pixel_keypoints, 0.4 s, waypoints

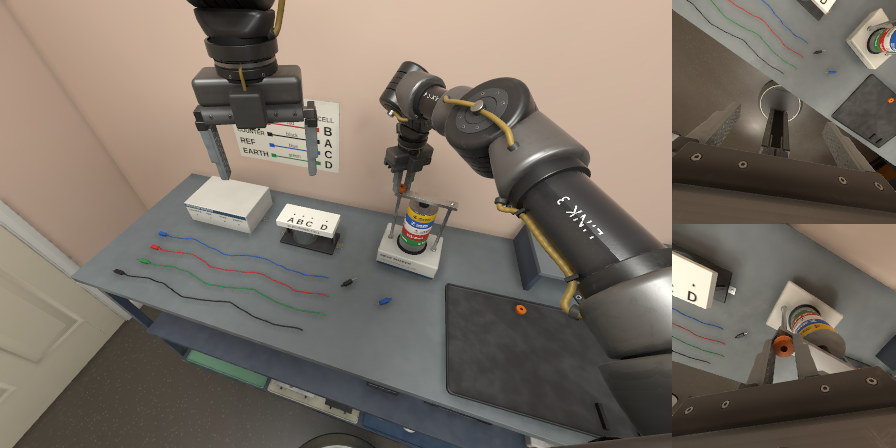R 183 -103 740, 0 70 72, 93 -26 25, 24. L -94 -79 371, 0 70 72, 100 -6 6, 110. Base. Camera 740, 0 -70 -72

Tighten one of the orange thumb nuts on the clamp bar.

R573385501558440517569447484 L412272500
